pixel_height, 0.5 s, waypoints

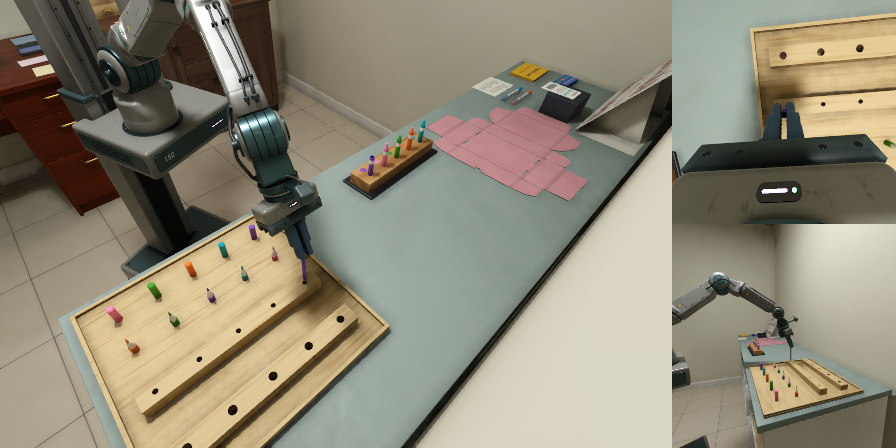R -52 514 406, 26 93 -27, -73 0 -68, 6. Camera 657, 1 73 68, 100 -2 0

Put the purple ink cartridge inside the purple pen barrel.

R326197191500485500494
